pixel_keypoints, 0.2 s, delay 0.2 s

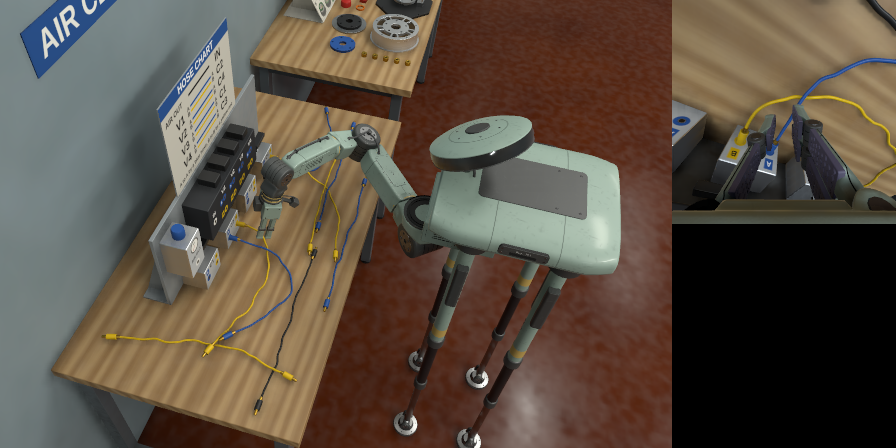R -222 18 1854, -24 65 72, 21 76 -62, 21. Base. Camera 1528, 4 -64 -76

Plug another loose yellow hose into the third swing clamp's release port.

R444466505434502502440515503 B500500500
